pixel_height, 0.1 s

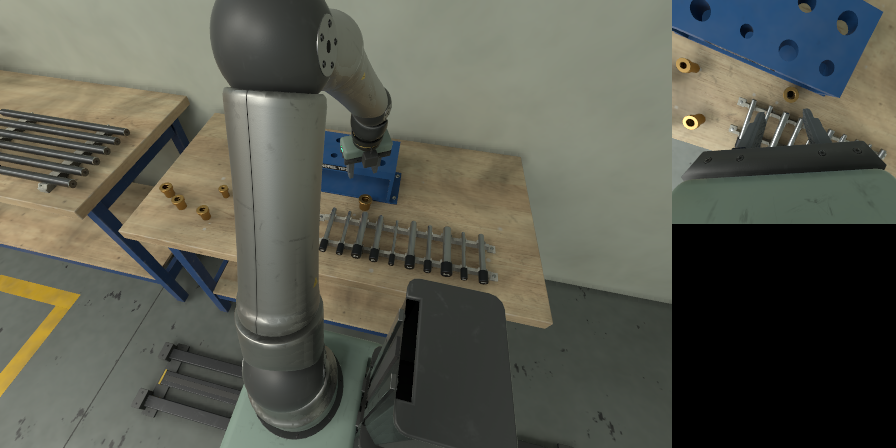R 69 546 582, 0 97 23, 97 -6 24, 53. Base. Camera 728, 0 80 60, 100 0 0

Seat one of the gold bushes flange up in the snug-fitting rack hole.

R363173160504518502500
